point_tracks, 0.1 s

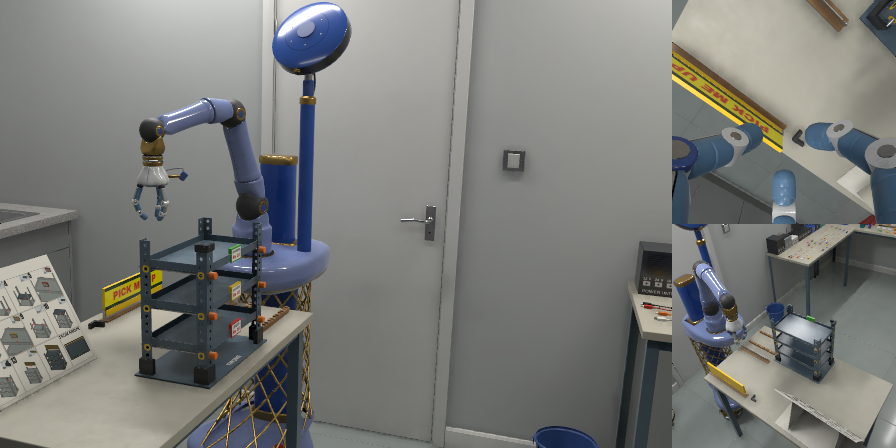R -545 -28 2127, -3 98 20, -15 19 -97, 36, tips 0 -26 146, 22 13 147, -22 13 147. Base. Camera 738, 3 -98 -20
0: (152.2, 174.0, 2.103)
1: (156.7, 212.1, 2.154)
2: (149.3, 215.5, 2.100)
3: (0.000, -0.026, 0.146)
4: (0.022, 0.013, 0.147)
5: (-0.022, 0.013, 0.147)
base: (0.000, 0.000, 0.000)

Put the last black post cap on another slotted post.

0: (145.2, 179.2, 2.094)
1: (151.2, 217.5, 2.144)
2: (140.9, 220.8, 2.091)
